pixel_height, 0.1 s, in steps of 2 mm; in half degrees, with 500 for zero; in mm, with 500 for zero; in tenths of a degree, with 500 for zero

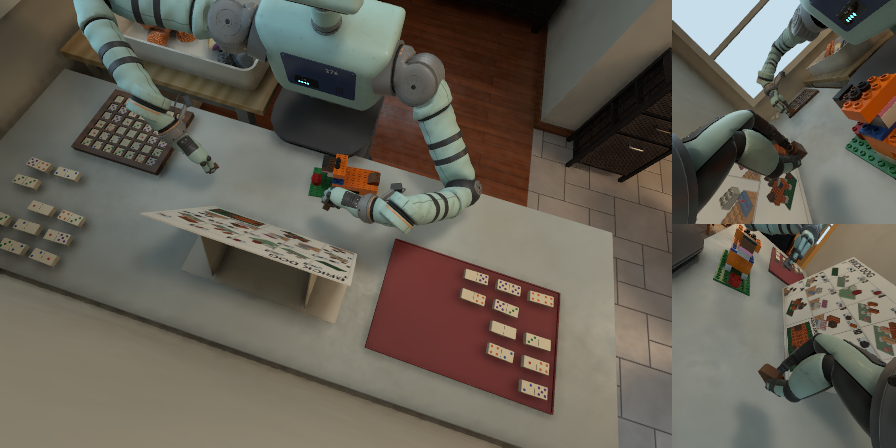R -291 773 481, 7 100 6, 70 0 -72, 4, tips 16 27 104, 14 50 106, 6 38 52. L 30 728 363, -37 90 22, 86 42 -28, 4, tips 14 -27 104, 14 -50 105, 6 -38 53. Base. Camera 1597, 6 92 39, 100 -6 0

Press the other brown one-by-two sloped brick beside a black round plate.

R208165414500500500496t500515495i503483493m500500500 L328201436500500500496t501485495i502515494
